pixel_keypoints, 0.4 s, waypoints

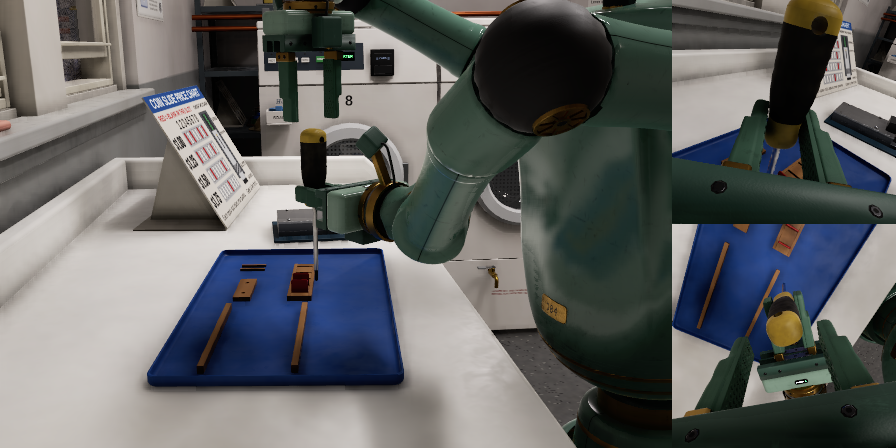R -31 -144 882, 2 97 25, 77 -17 61, 54. L -28 -41 906, -63 -18 75, 77 -17 61, 26. Base. Camera 355, -2 -97 -25

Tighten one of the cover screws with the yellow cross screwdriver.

R474204506452353505498345505 L540475501485450493472454509
